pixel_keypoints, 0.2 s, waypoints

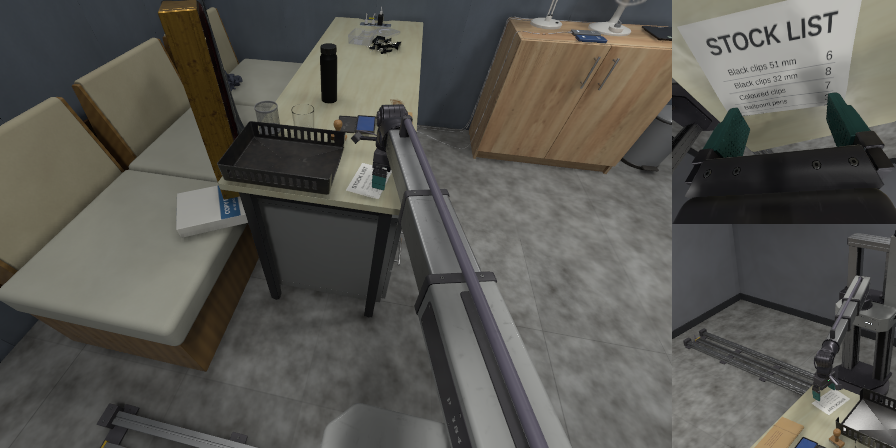R 144 -149 933, 0 67 74, 38 -69 62, 94. Camera 1377, 0 -67 -74

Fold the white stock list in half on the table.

R552359474
